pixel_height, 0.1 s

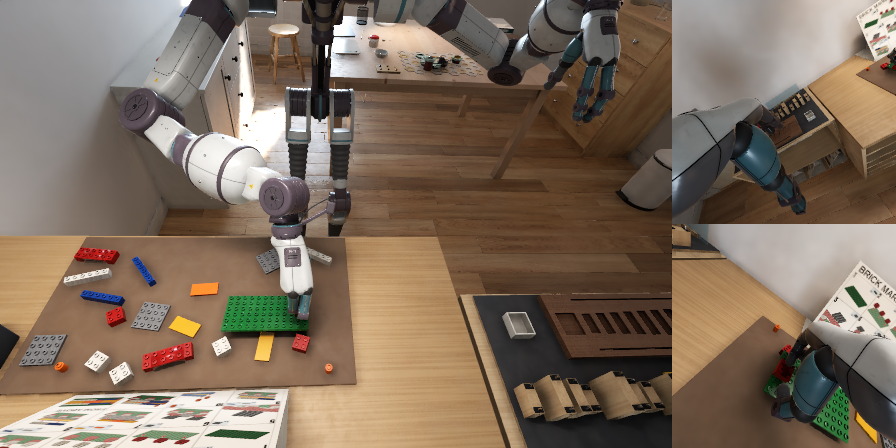R -43 694 378, 0 100 -4, 12 -4 -99, 21, tips 24 30 134, 25 88 135, 9 54 93. L 552 336 721, 0 100 0, -6 0 100, 119, tips 21 13 152, 30 -130 154, 6 -130 154. Base. Camera 748, 4 74 67, 100 -6 0

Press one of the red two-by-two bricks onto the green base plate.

R300305057500471500502t500500499i499504500m500501500 L564097411500500500500 B500500500
